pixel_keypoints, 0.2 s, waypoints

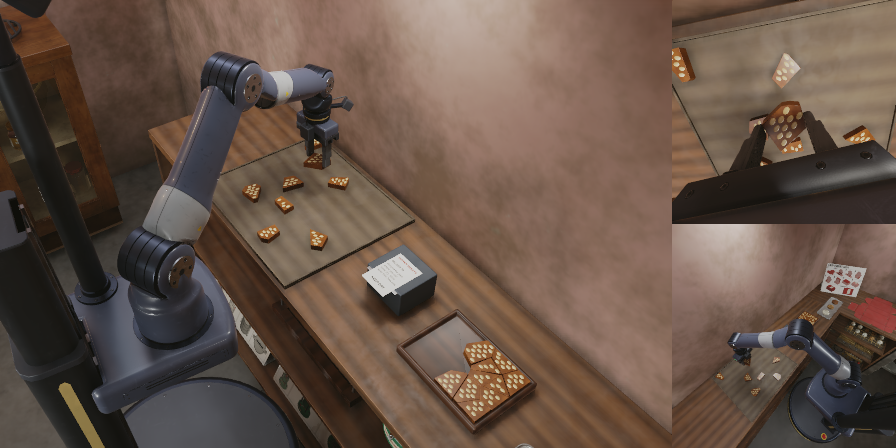R -46 -176 1628, 0 72 69, 68 51 -53, 53. Base. Camera 1130, 0 -72 -69

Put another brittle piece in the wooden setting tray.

R489356480481405481498423482 B500500500
